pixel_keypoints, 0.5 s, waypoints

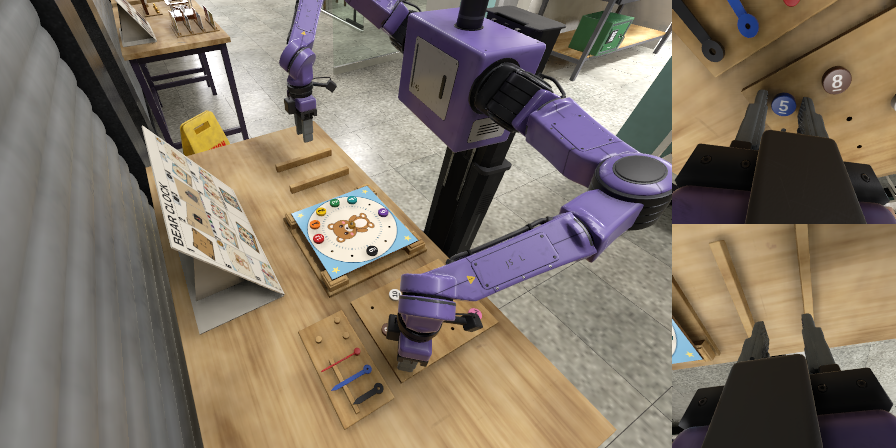R -94 -271 963, 1 69 73, -47 -64 61, 40. L 136 249 617, 2 69 72, 20 -71 67, 37. Base. Camera 646, -2 -69 -73

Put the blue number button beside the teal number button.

R464306500 L579649501570675492568707510 B500500500
